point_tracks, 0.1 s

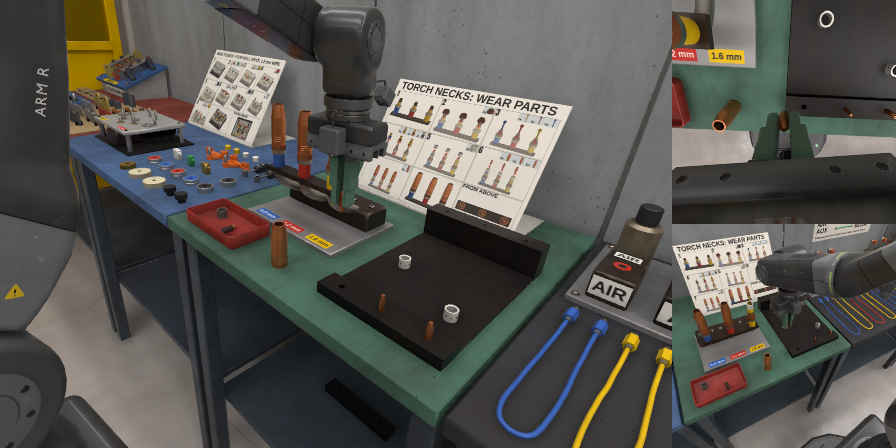R 10 -42 637, -5 89 44, 80 30 -51, 11. Base. Camera 390, 5 -89 -45
0: (346.5, 117.5, 0.584)
1: (333.8, 193.2, 0.645)
2: (349.9, 198.5, 0.629)
base: (0.000, 0.000, 0.000)

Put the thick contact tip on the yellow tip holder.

0: (346.0, 78.9, 0.588)
1: (335.6, 158.7, 0.645)
2: (346.9, 161.2, 0.637)
